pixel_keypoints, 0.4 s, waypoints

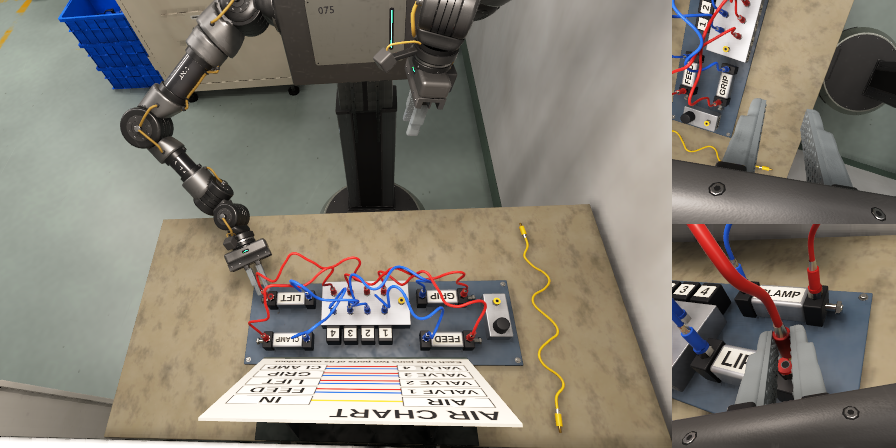R -190 169 1021, 41 91 -10, -91 40 -11, 12. L 140 -189 728, -10 58 81, -6 -82 57, 30. Base. Camera 1048, -11 -49 -87

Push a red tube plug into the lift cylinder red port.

R412534509433594508426598510 L593259500 B500500500
